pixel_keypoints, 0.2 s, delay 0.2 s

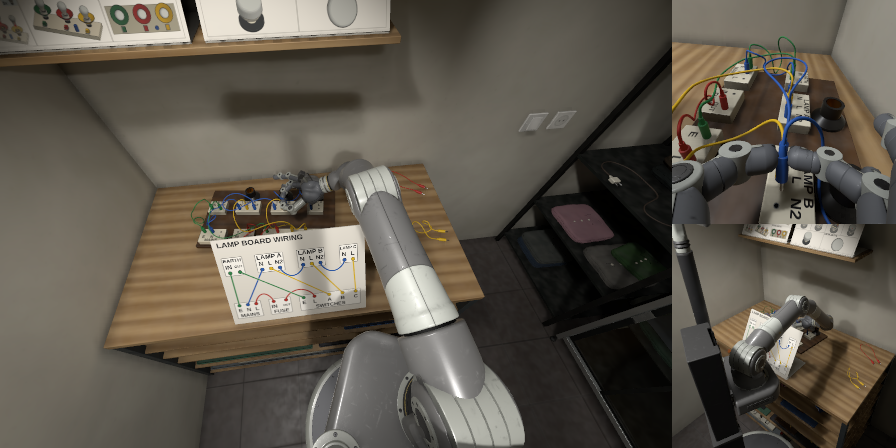R -210 -93 1018, -92 27 28, -8 -84 54, 6, tips 0 -17 157, 30 95 176, 0 12 160, -30 94 176. Base. Head 16 55. Camera 876, 0 -57 -82

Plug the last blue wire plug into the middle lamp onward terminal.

R475457528447474528448470522t500507497i500500500m500488494r500501500 B500500500 E500500
